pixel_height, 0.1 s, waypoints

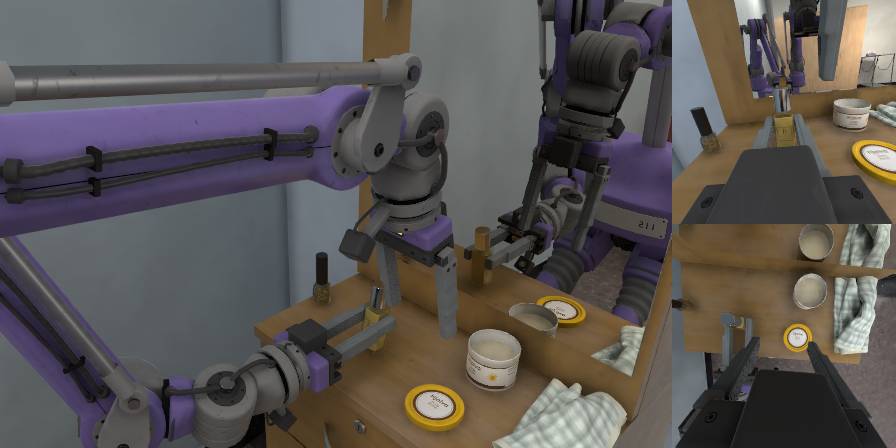R 98 422 603, 16 97 16, 68 1 -73, 70. L 55 492 685, 73 0 68, 68 0 -73, 29. Camera 546, 0 46 89, 100 -1 0

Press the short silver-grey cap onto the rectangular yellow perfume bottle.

R460345124502500497501 L379312059472500530471
